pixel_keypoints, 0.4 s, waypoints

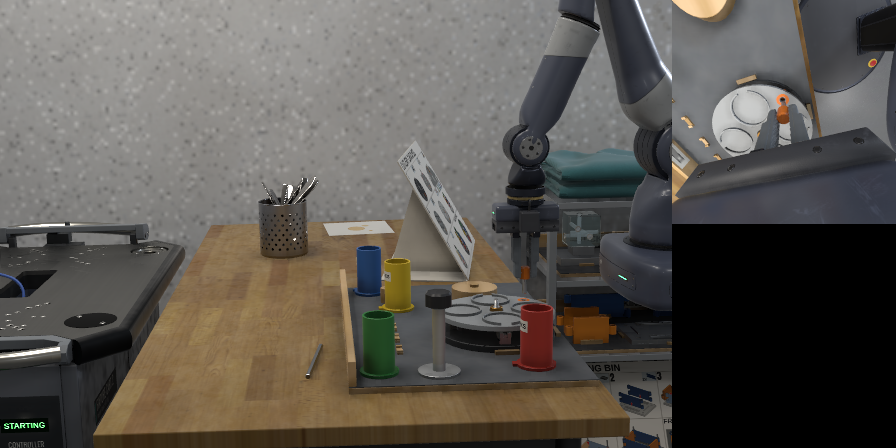R 337 83 1767, 3 98 18, 100 -3 2, 17. Base. Camera 534, -3 -98 -19

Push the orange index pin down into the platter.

R687472500678571500695570500
